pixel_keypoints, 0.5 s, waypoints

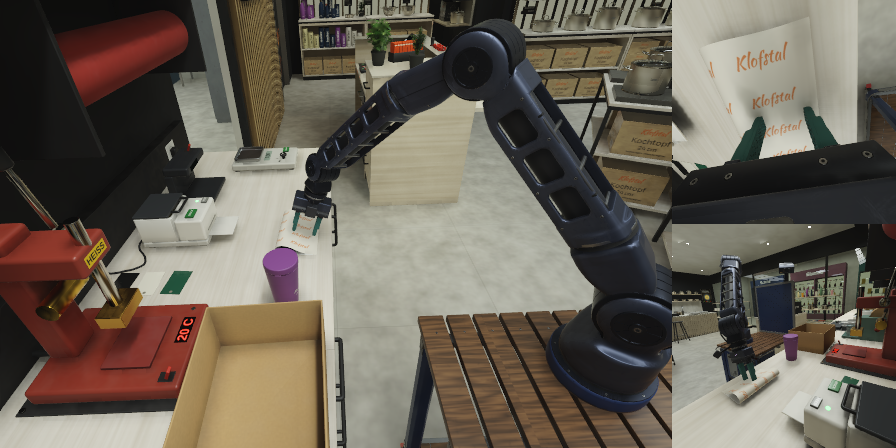R -99 15 1135, -28 78 56, 96 23 15, 54. Camera 1586, -3 -82 -57

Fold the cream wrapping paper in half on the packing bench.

R470459500443499495477513503
